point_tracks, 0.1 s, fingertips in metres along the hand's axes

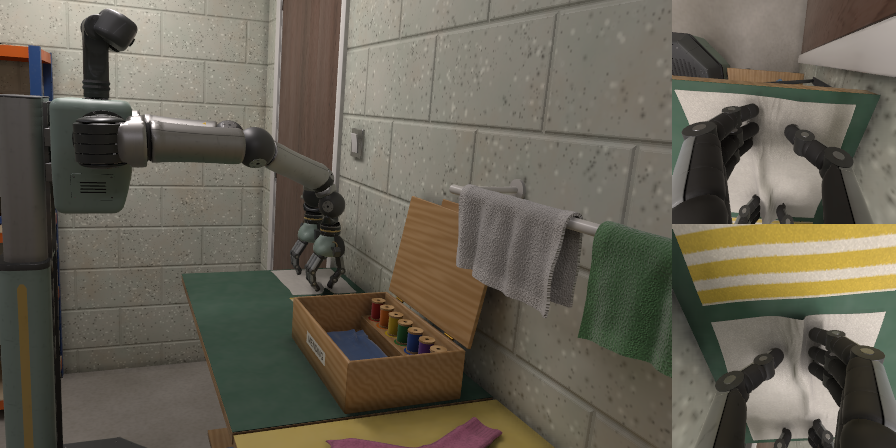R -26 173 1698, -6 98 20, -94 1 -33, 28, tips 0 -9 145, 23 36 147, 0 36 146, -23 36 147. L -81 139 1855, -6 98 18, 94 0 34, 29, tips 0 10 145, 23 -37 146, 0 -37 147, -23 -45 148. Base. Camera 527, 6 -98 -20
0: (328.6, 242.2, 1.674)
1: (334.0, 281.6, 1.706)
2: (318.4, 282.3, 1.691)
3 thumb: (0.000, -0.009, 0.145)
4 index: (0.023, 0.036, 0.147)
5 middle: (0.000, 0.036, 0.146)
6 ring: (-0.023, 0.036, 0.147)
10: (311.9, 229.6, 1.833)
11: (317.0, 266.1, 1.863)
12: (302.4, 266.5, 1.846)
13 thumb: (0.000, 0.010, 0.145)
14 index: (0.023, -0.037, 0.146)
15 middle: (0.000, -0.037, 0.147)
16 ring: (-0.023, -0.045, 0.148)
base: (0.000, 0.000, 0.000)

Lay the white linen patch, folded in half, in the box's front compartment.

0: (328.7, 242.4, 1.674)
1: (333.7, 281.8, 1.706)
2: (318.9, 282.4, 1.691)
3 thumb: (0.000, -0.008, 0.144)
4 index: (0.023, 0.033, 0.147)
5 middle: (0.000, 0.033, 0.146)
6 ring: (-0.023, 0.032, 0.147)
10: (312.1, 230.3, 1.833)
11: (317.6, 266.7, 1.864)
12: (302.9, 267.3, 1.847)
14 index: (0.023, -0.036, 0.146)
15 middle: (0.000, -0.036, 0.147)
16 ring: (-0.023, -0.037, 0.148)
